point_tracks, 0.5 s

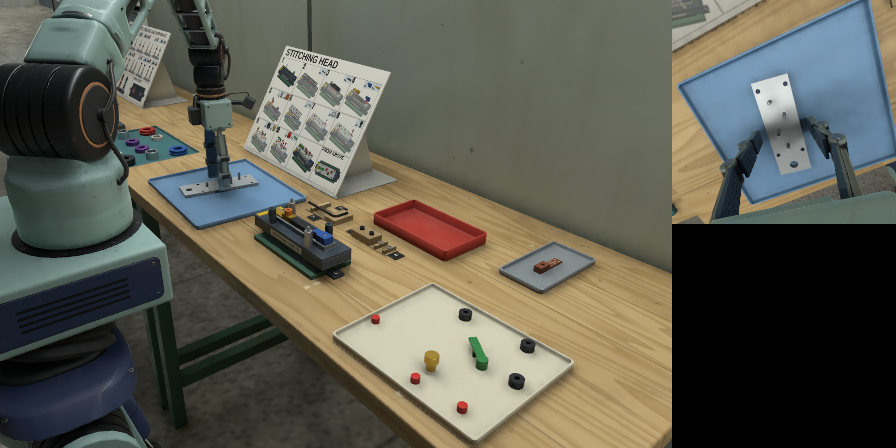R -271 -111 1314, -1 90 44, 46 40 -79, 78. Base. Camera 522, 1 -90 -45
0: (212.9, 123.9, 1.261)
1: (211.3, 167.8, 1.353)
2: (224.0, 181.8, 1.275)
base: (0.000, 0.000, 0.000)

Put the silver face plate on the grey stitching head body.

0: (213.1, 127.2, 1.264)
1: (213.4, 172.8, 1.345)
2: (222.2, 182.8, 1.290)
